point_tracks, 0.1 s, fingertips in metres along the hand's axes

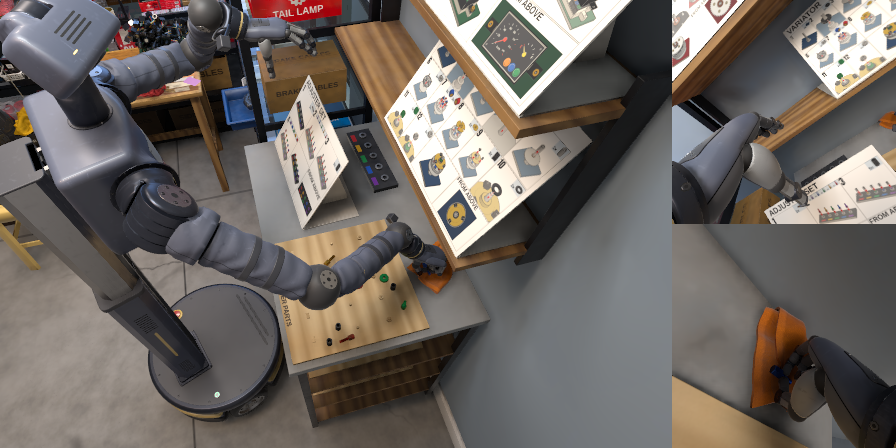R 275 145 1224, 7 75 65, 97 -22 14, 0, tips 17 37 106, 19 54 107, 7 44 65, -10 42 58, -22 41 53. L -108 -399 1015, 41 46 79, -89 41 21, 96, tips 15 12 123, 21 -106 124, 4 -106 125, -13 -107 122, -28 -104 102. Base. Camera 1082, -1 -58 -81
0: (430.5, 242.7, 1.145)
1: (424.2, 272.6, 1.222)
2: (430.5, 271.0, 1.225)
3 thumb: (0.017, 0.037, 0.106)
4 index: (0.019, 0.054, 0.107)
5 middle: (0.007, 0.044, 0.065)
6 ring: (-0.010, 0.042, 0.058)
7 little: (-0.022, 0.041, 0.053)
10: (264.9, 20.2, 0.920)
11: (271.1, 73.0, 1.027)
12: (311.7, 49.6, 1.002)
13 thumb: (0.015, 0.012, 0.123)
14 index: (0.021, -0.106, 0.124)
15 middle: (0.004, -0.106, 0.125)
16 ring: (-0.013, -0.107, 0.122)
17 little: (-0.028, -0.104, 0.102)
base: (0.000, 0.000, 0.000)

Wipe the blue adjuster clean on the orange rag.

0: (437.5, 241.3, 1.151)
1: (430.7, 271.2, 1.228)
2: (436.9, 269.7, 1.230)
3 thumb: (0.018, 0.041, 0.104)
4 index: (0.019, 0.050, 0.106)
7 little: (-0.021, 0.041, 0.053)
10: (265.9, 20.3, 0.921)
11: (271.9, 73.0, 1.029)
12: (312.5, 49.7, 1.004)
